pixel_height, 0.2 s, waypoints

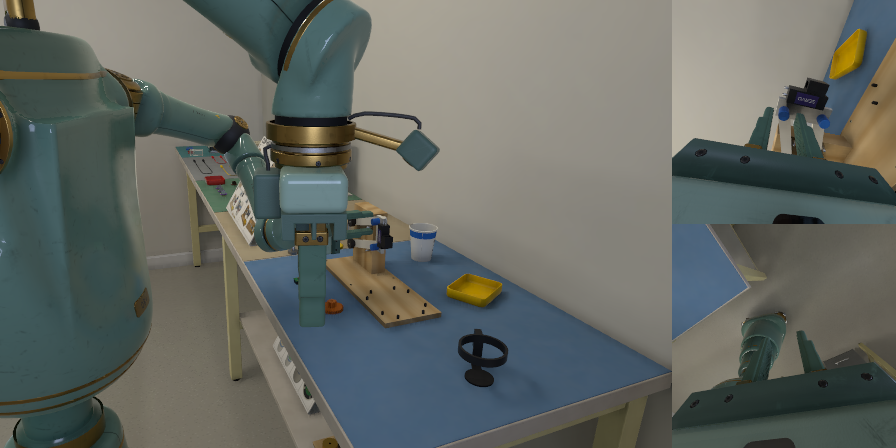R -18 187 374, 0 100 0, 9 0 -100, 36. L 74 317 1018, 92 0 38, 0 100 0, 30. Base. Camera 486, 1 30 95, 100 -2 0

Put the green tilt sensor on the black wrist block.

R310298299501499499500 L354224168500500500500 B500500500
